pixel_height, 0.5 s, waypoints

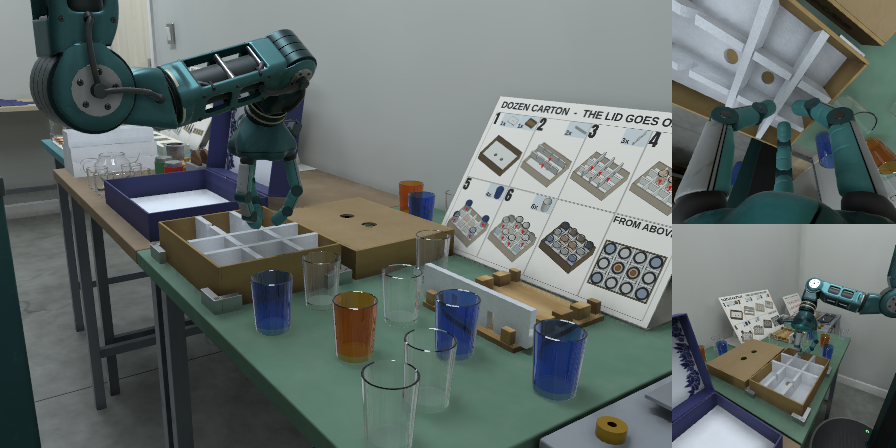R -110 255 917, -2 100 3, 55 3 -84, 23, tips 0 -20 152, 17 10 152, -17 10 152. Base. Camera 363, 0 28 96, 100 0 0

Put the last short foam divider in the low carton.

R330221116496564498499t500500500i500500500m500500501 B500500500
